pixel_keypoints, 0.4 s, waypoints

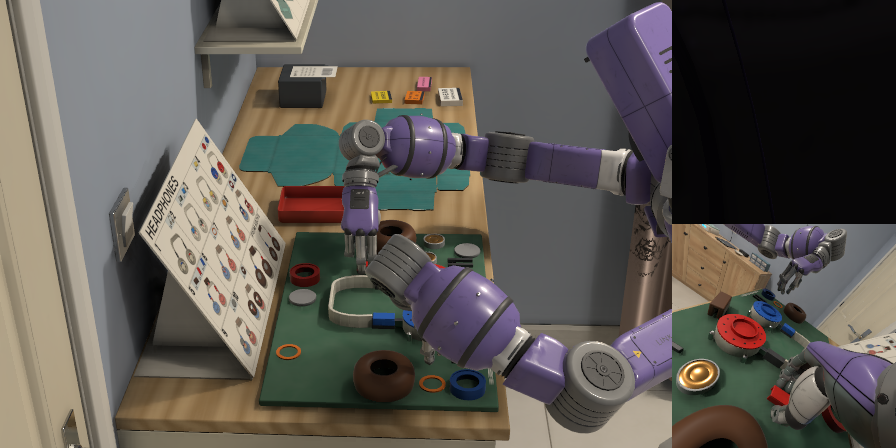R 57 70 1852, 3 90 44, -9 44 -89, 25, tips 15 26 124, 23 65 125, 7 67 125, -10 40 66. L 150 186 1535, 3 87 48, -45 44 -77, 31, tips 15 -24 124, 24 -70 125, 6 -70 125, -10 -41 66. Base. Camera 988, -3 -87 -48

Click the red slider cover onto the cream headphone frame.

R529467500531549497529563503t500505500i500494501m500493500r500500500 L599581500591697499605668501t500500500m500500500r500500500 B500500500
